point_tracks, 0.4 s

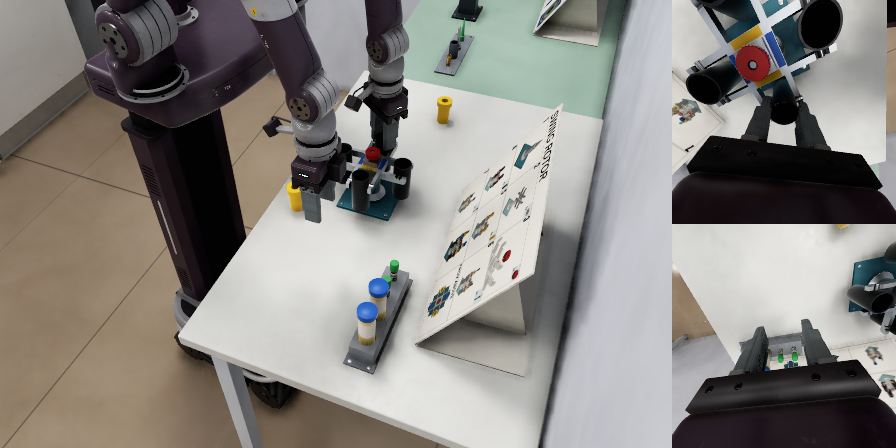R -28 -35 1043, 3 69 73, 40 -67 62, 48. L 102 -184 1279, 3 69 73, -51 -62 60, 35. Base. Camera 920, -3 -69 -73
0: (315.4, 149.8, 0.956)
1: (310.8, 216.1, 1.022)
2: (327.0, 190.7, 1.064)
10: (384.5, 89.5, 1.191)
11: (375.6, 130.3, 1.295)
12: (389.8, 144.0, 1.262)
base: (0.000, 0.000, 0.000)

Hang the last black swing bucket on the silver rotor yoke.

0: (315.5, 149.7, 0.956)
1: (310.8, 216.1, 1.022)
2: (327.0, 190.7, 1.064)
10: (384.5, 89.4, 1.191)
11: (374.0, 128.7, 1.299)
12: (391.6, 145.6, 1.258)
